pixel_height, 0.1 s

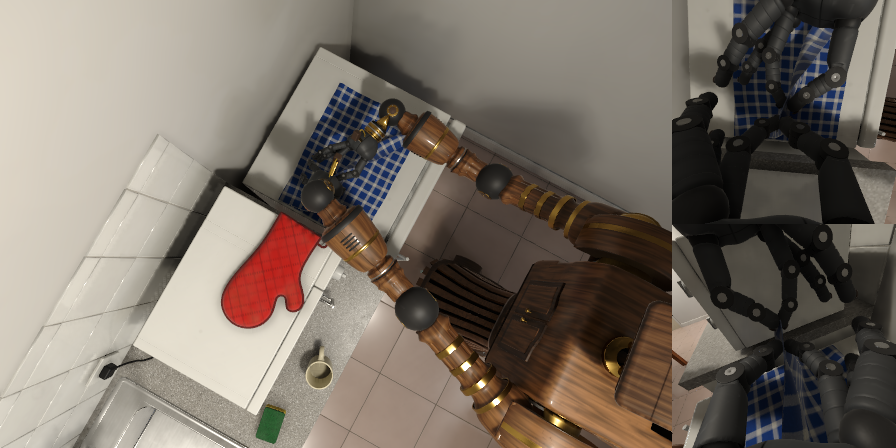R 6 1188 246, -66 20 -72, -70 17 69, 0, tips 0 -10 146, 23 79 145, 0 7 148, -23 79 145. L -13 1162 219, 12 94 32, 88 5 -47, 0, tips 0 3 143, 23 -77 145, 0 -6 148, -23 -78 145. Camera 1385, 0 100 8, 100 0 0

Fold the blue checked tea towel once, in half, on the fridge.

R336174197t500534477i500499501m500452460r500499501 L330181222500500500500t500502501i500501500m500514491r500502501
